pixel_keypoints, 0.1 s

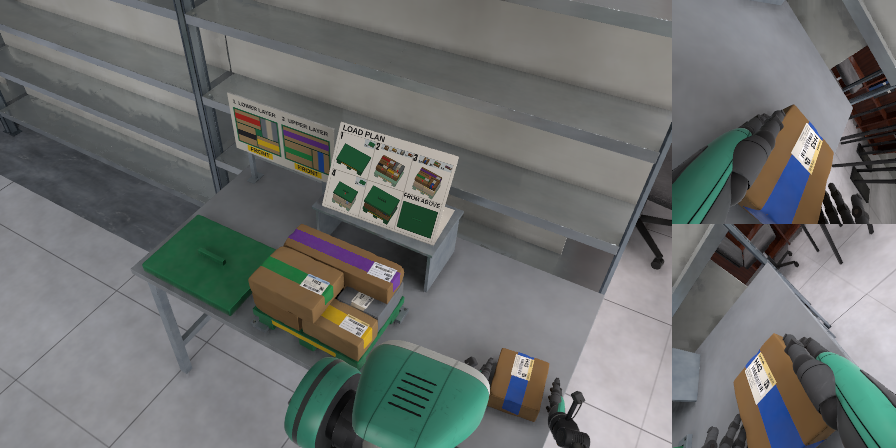R 548 470 1722, -64 -29 71, 74 1 67, 30, tips 56 104 74, 27 143 96, 4 153 102, -17 145 98, -40 123 85. L 493 460 1735, 97 18 16, 12 23 -97, 30, tips 56 -104 74, 27 -143 97, 4 -153 102, -17 -145 98, -40 -123 85. Base. Camera 1643, -3 -72 -70

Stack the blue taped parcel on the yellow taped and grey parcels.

R721773505679743505686740502t501500500m500499501l500500500 L638732497681747498675737494t501500500i500500500m500500500l500501500 B500500500
